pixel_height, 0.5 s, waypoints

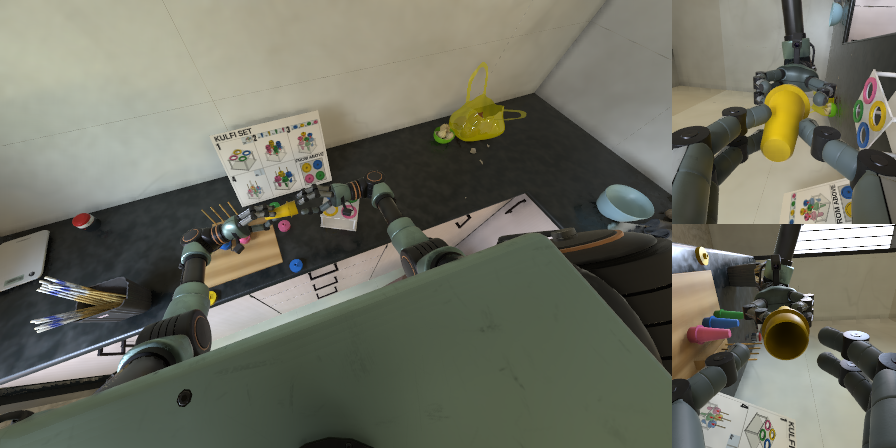R -98 580 382, -95 2 -32, -2 -100 -1, 55, tips 0 -37 145, 12 35 147, -12 35 147. L -192 583 348, 93 -14 33, 13 99 5, 21, tips 0 20 145, 12 -18 146, -12 -18 146. Base. Head -20 61. Camera 832, 0 88 48, 100 0 0

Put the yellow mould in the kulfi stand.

R295206253501500499501t500500500i500500500m500500500 L272214249500500500485t500492497i500506498m500505499 B500500500
